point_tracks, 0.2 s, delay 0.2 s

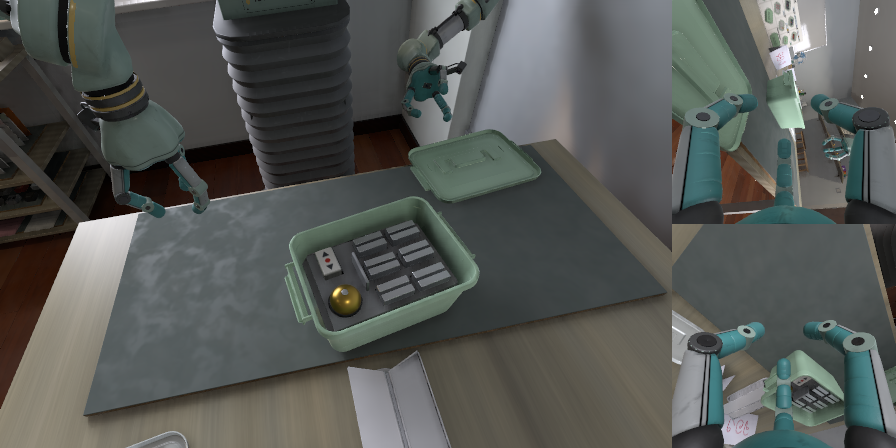R -231 -37 495, 7 64 77, 82 -47 32, 49, tips 0 -33 146, 28 16 146, -29 16 146. L 228 -269 766, 6 78 -62, 18 -62 -77, 66, tips 0 41 147, 36 -20 147, -36 -20 147. Base. Camera 554, -7 -64 -76
0: (136.3, 128.3, 0.403)
1: (155.5, 208.4, 0.484)
2: (201.1, 187.5, 0.506)
3: (0.000, -0.033, 0.146)
4: (0.028, 0.016, 0.146)
5: (-0.029, 0.016, 0.146)
10: (423.0, 78.3, 0.840)
11: (442.5, 88.0, 0.733)
12: (427.2, 121.4, 0.799)
13: (0.000, 0.041, 0.147)
14: (0.036, -0.020, 0.147)
15: (-0.036, -0.020, 0.147)
base: (0.000, 0.000, 0.000)

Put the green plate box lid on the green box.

0: (136.0, 128.0, 0.403)
1: (155.2, 208.3, 0.484)
2: (201.0, 187.4, 0.506)
3: (0.000, -0.032, 0.146)
10: (425.2, 70.8, 0.857)
11: (450.5, 76.0, 0.748)
12: (440.5, 110.9, 0.814)
14: (0.036, -0.021, 0.147)
